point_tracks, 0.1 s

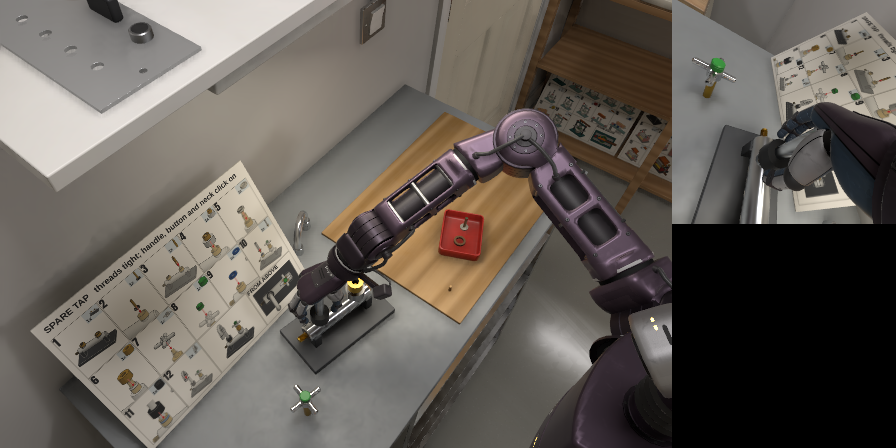R -30 156 973, 1 61 79, -96 23 -16, 42, tips 12 12 104, 20 67 106, 5 66 105, -8 34 55, -18 33 49. Base. Camera 965, -1 -61 -79
0: (315.4, 274.9, 0.878)
1: (335.0, 306.4, 0.978)
2: (301.4, 315.3, 0.968)
3: (0.012, 0.012, 0.104)
4: (0.020, 0.067, 0.106)
5: (0.005, 0.066, 0.105)
6: (-0.008, 0.034, 0.055)
7: (-0.018, 0.033, 0.049)
base: (0.000, 0.000, 0.000)

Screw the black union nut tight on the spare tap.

0: (315.3, 275.1, 0.878)
1: (335.0, 306.6, 0.978)
2: (301.5, 315.5, 0.968)
5: (0.005, 0.067, 0.105)
7: (-0.018, 0.033, 0.050)
